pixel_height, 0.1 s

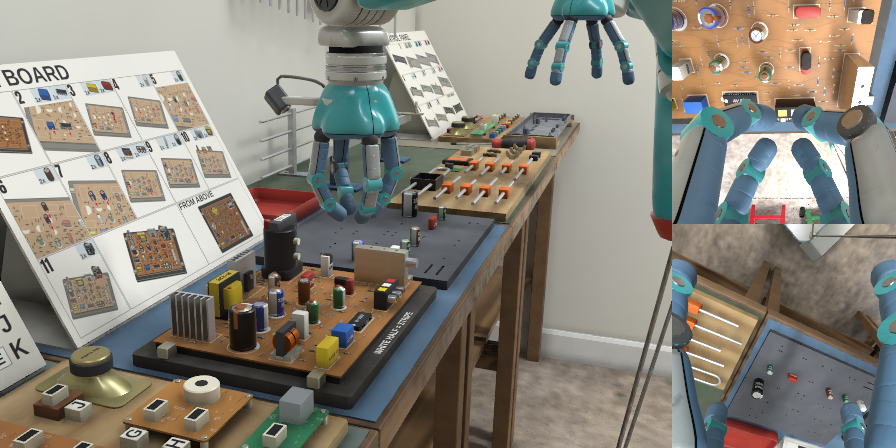R 347 85 1098, 0 100 0, -64 0 -77, 126, tips 0 -73 123, 72 0 123, 0 72 123, -72 0 123. L 20 192 743, 0 100 0, -37 0 93, 20, tips 0 17 123, 16 0 123, 0 -16 123, -17 0 123. Base. Camera 296, 0 27 96, 100 0 0

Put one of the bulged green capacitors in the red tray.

R577073211500500500500 L352208103500498500501t500501500i500500500m500499500r499500500 B500500500
